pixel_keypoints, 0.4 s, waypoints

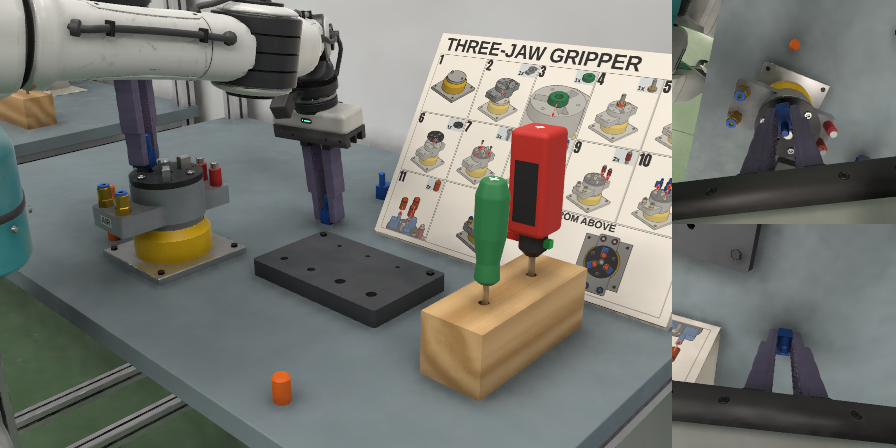R -10 -19 1127, 11 88 46, -81 -19 56, 17. L -252 -93 989, 4 92 38, 27 -38 89, 17. Base. Camera 414, -3 -93 -37

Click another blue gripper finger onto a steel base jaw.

R483368500497481504487478496 L295261502312394494304400509 B500500500
